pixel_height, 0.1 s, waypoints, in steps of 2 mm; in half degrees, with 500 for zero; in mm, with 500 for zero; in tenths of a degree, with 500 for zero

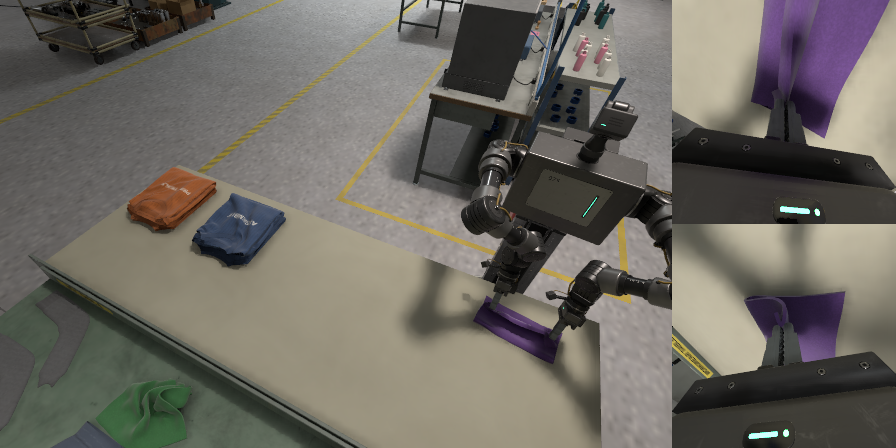R 605 1147 698, -22 88 -41, 51 46 73, 3. L 779 1147 580, -31 88 -35, 49 47 74, 3. Base. Camera 2016, 1 72 70, 100 -2 0

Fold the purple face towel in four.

R492304434500500500497 L553335435500500500497 B499500500
